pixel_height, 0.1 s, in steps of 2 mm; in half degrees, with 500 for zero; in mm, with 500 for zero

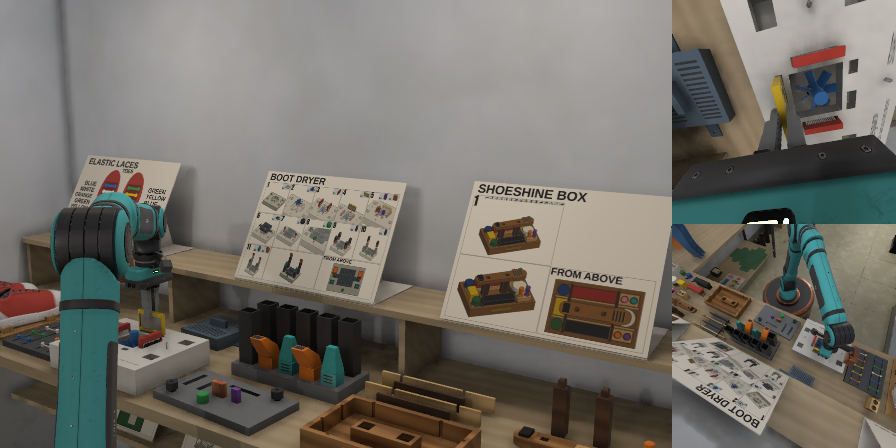R -454 566 1751, 0 100 0, -56 0 -83, 9. Camera 1461, 0 19 98, 100 0 0

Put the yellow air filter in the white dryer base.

R150314444500500500491
